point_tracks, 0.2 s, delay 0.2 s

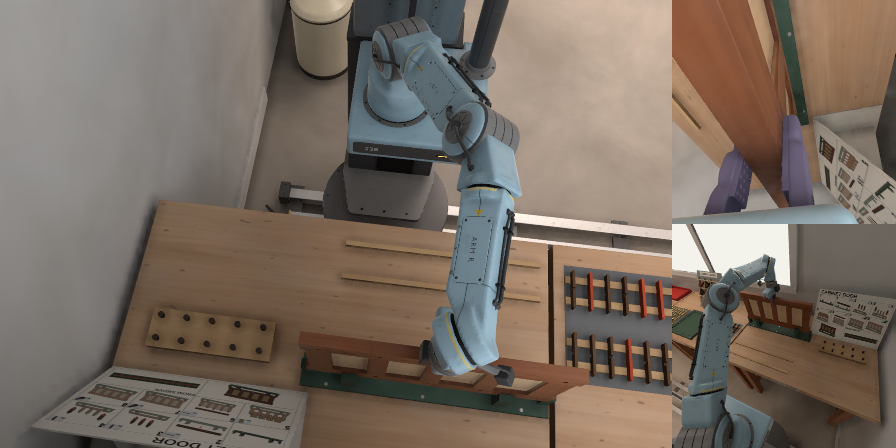R 173 238 1016, -4 41 91, -14 90 -41, 22. Base. Camera 1287, -2 -41 -91
0: (452.9, 348.8, 0.906)
1: (438.3, 352.1, 1.024)
2: (436.6, 376.7, 1.007)
base: (0.000, 0.000, 0.000)

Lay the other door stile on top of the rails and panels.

0: (452.6, 349.2, 0.910)
1: (437.6, 358.7, 1.024)
2: (436.8, 370.5, 1.016)
